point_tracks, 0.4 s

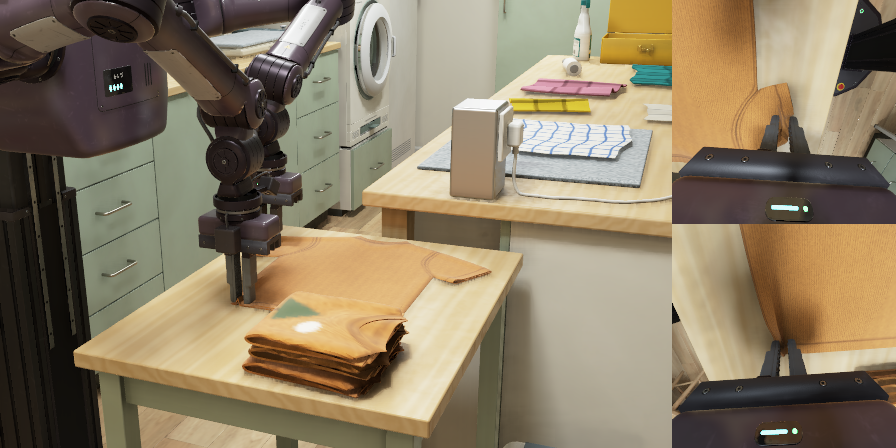R -138 103 1246, 2 95 30, 93 10 -36, 11. L -117 28 1477, 1 95 31, -93 -11 36, 14. Base. Camera 494, -1 -95 -31
0: (237.6, 215.0, 1.210)
1: (232.6, 291.3, 1.251)
2: (251.2, 293.9, 1.240)
10: (266.3, 172.5, 1.439)
11: (260.0, 237.7, 1.483)
12: (277.2, 240.0, 1.471)
base: (0.000, 0.000, 0.000)

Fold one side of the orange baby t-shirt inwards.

0: (240.6, 217.1, 1.208)
1: (237.3, 293.6, 1.248)
2: (251.5, 295.7, 1.240)
10: (269.3, 173.7, 1.438)
11: (264.9, 239.3, 1.480)
12: (278.7, 241.0, 1.470)
